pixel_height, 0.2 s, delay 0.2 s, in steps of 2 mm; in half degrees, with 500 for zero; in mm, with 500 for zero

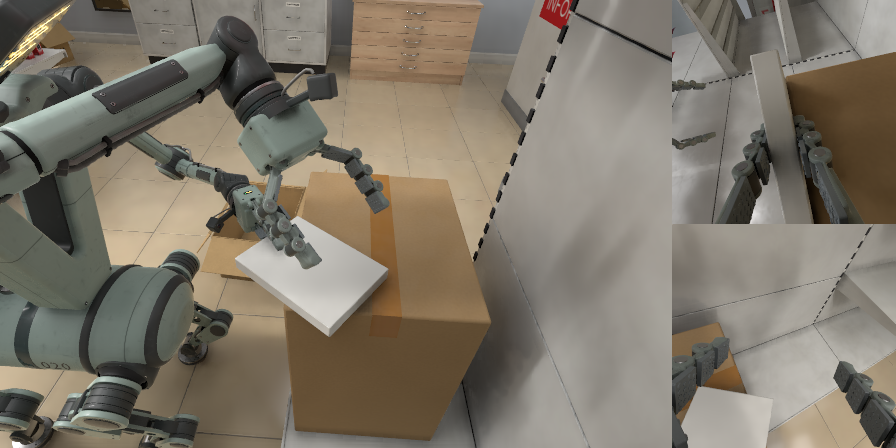R 28 285 317, 59 64 -49, -64 0 -77, 116. L -90 486 499, 54 0 -84, 0 100 0, 24. Camera 1139, 2 65 76, 100 -3 0

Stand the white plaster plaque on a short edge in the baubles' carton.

R351234427 L278239337500500500476
